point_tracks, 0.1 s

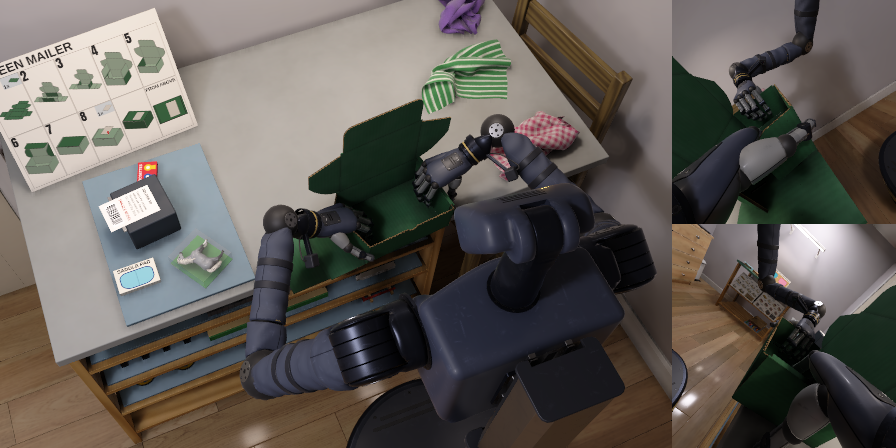R 212 -51 1752, -31 61 73, -83 20 -52, 52, tips 20 -17 121, 22 49 122, 4 51 122, -12 53 120, -26 52 107. L 38 43 1726, 28 44 85, -87 49 3, 0, tips 88 -67 85, 21 -82 125, 9 -75 121, -13 -80 122, -33 -82 110. Base. Camera 2307, 0 -52 -86
0: (449.8, 165.5, 1.665)
1: (439.8, 197.8, 1.771)
2: (415.7, 203.5, 1.733)
3: (0.020, -0.017, 0.121)
4: (0.022, 0.049, 0.122)
5: (0.004, 0.051, 0.122)
6: (-0.012, 0.053, 0.120)
7: (-0.026, 0.052, 0.107)
10: (337.3, 218.2, 1.623)
11: (348.1, 244.1, 1.726)
12: (355.9, 239.8, 1.726)
13: (0.088, -0.067, 0.085)
14: (0.021, -0.082, 0.125)
15: (0.009, -0.075, 0.121)
16: (-0.013, -0.080, 0.122)
17: (-0.033, -0.082, 0.110)
base: (0.000, 0.000, 0.000)

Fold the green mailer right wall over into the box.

0: (449.9, 167.0, 1.676)
1: (440.4, 199.6, 1.782)
2: (414.7, 205.3, 1.741)
3: (0.021, -0.026, 0.118)
4: (0.022, 0.049, 0.121)
6: (-0.012, 0.052, 0.120)
10: (337.6, 221.0, 1.639)
11: (347.1, 248.5, 1.740)
12: (354.8, 244.3, 1.740)
13: (0.087, -0.068, 0.085)
14: (0.020, -0.070, 0.124)
15: (0.010, -0.074, 0.121)
16: (-0.013, -0.080, 0.121)
